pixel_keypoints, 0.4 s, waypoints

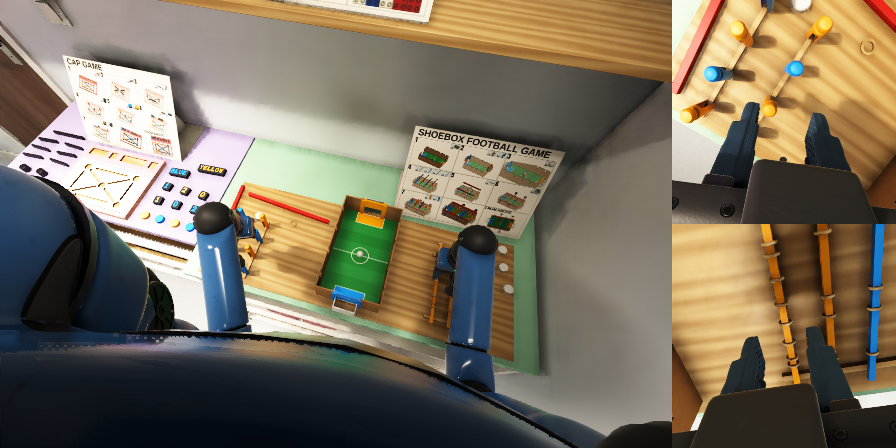R 303 145 843, 0 47 88, 96 24 -13, 36. L -253 28 831, -3 16 99, 99 -11 5, 40. Base. Camera 909, 0 -48 -88

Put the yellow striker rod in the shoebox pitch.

R622552500596572500617579500 L328508466357503475334513467 B500500500
